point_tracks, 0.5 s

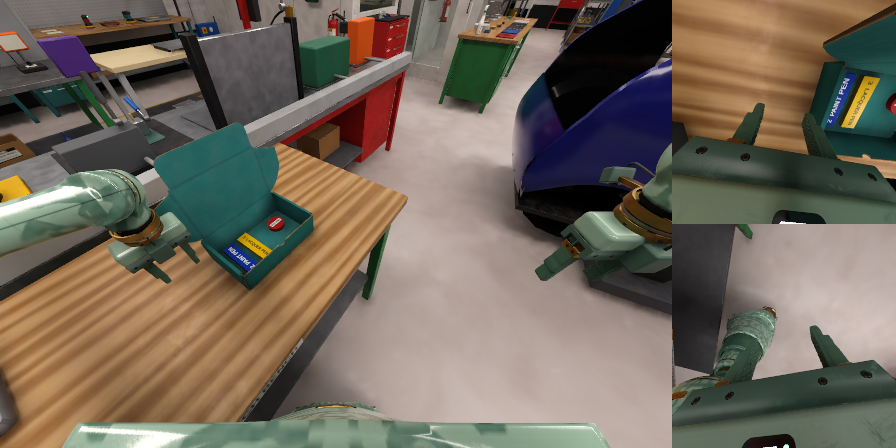R 382 79 370, 1 66 75, 100 0 -1, 70. L -344 95 499, 1 65 76, 65 -58 49, 54. Base. Head 0 48. Camera 561, 0 -66 -75
0: (643.9, 222.9, 0.280)
1: (541.1, 271.1, 0.371)
2: (597.0, 271.5, 0.370)
10: (143.7, 232.2, 0.408)
11: (194.8, 255.4, 0.517)
12: (161.7, 277.9, 0.481)
base: (0.000, 0.000, 0.000)
head: (0.001, 0.843)

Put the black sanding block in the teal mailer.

0: (644.0, 223.0, 0.280)
1: (541.1, 271.1, 0.371)
2: (597.1, 271.4, 0.369)
10: (24.6, 289.7, 0.352)
11: (109.4, 303.6, 0.459)
12: (65.9, 331.4, 0.424)
